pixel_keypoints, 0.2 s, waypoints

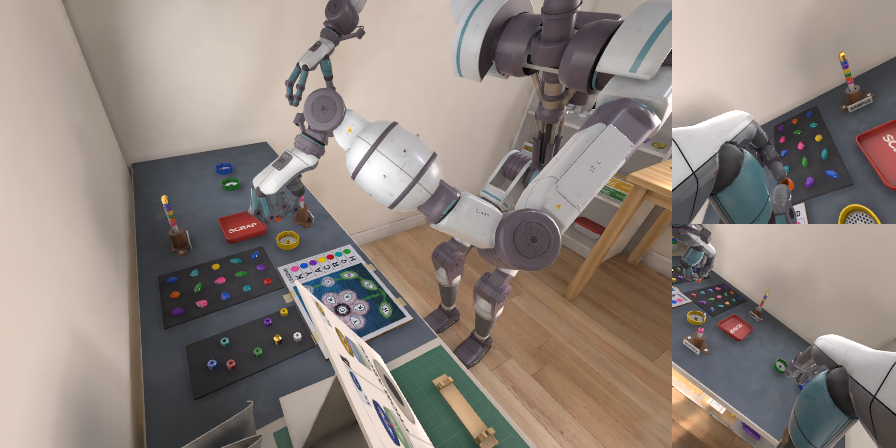R -71 -411 1053, -3 80 59, -83 31 -46, 119, tips 21 -13 152, 30 130 154, 6 130 155. L -128 -9 726, -3 81 59, 78 -35 52, 0, tips 24 -44 133, 27 -71 136, 9 -56 79. Base. Camera 557, 3 -80 -59

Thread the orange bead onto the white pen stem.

R477249500495306500458315500 L446395550455464546444468545t501492496i501507496m500501501 B500500500
